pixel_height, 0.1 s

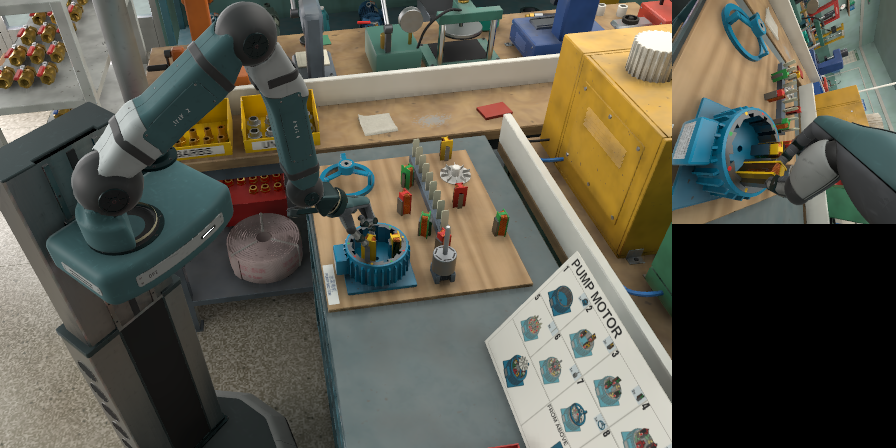R 40 959 990, 39 89 -25, 55 -1 83, 8, tips 15 29 124, 16 60 125, 7 45 63. Base. Camera 1113, -2 68 73, 100 4 0

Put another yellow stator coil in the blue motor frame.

R368240141500501501492t502534485i507466482m500500501
